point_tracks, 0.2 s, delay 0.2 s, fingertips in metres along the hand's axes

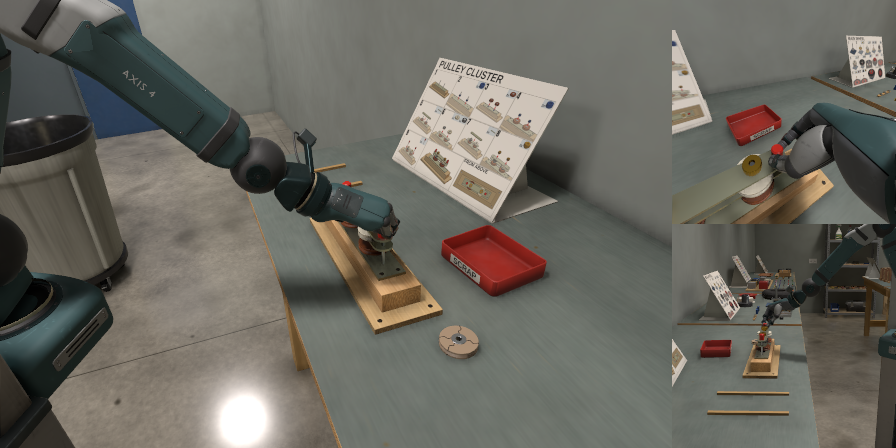R 75 9 716, 38 38 85, 85 21 -47, 4, tips 16 33 124, 16 60 125, 7 45 62. Base. Camera 505, -7 -86 -51
0: (356.3, 197.3, 0.614)
1: (374.3, 226.8, 0.722)
2: (387.4, 230.0, 0.710)
3 thumb: (0.016, 0.033, 0.124)
4 index: (0.016, 0.060, 0.125)
5 middle: (0.007, 0.045, 0.062)
base: (0.000, 0.000, 0.000)

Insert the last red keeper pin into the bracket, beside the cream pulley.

0: (358.1, 195.3, 0.614)
1: (376.3, 225.8, 0.720)
2: (387.4, 228.6, 0.711)
3 thumb: (0.016, 0.052, 0.117)
4 index: (0.019, 0.041, 0.118)
